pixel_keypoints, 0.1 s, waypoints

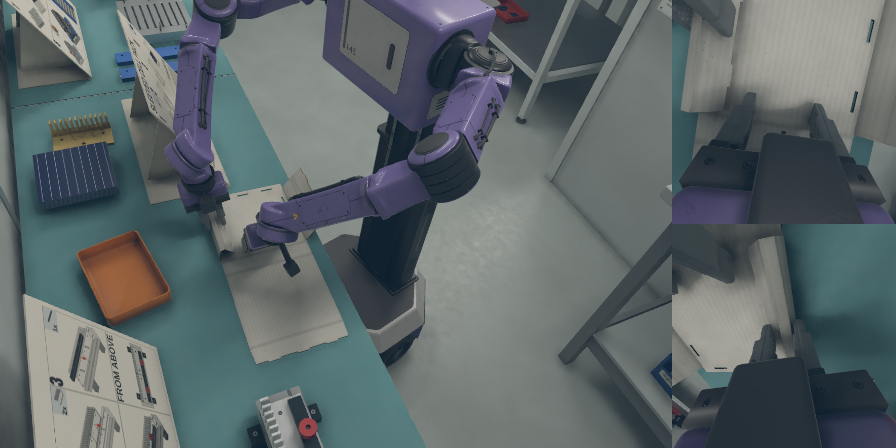R -274 -9 1218, 5 61 79, -93 33 -19, 24. L -164 39 1212, -28 21 94, 91 -24 33, 66. Base. Camera 1820, 10 -65 -75

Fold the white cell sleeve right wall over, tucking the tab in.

R365445504387493503371502504 L435513505445520506407536504 B500500499
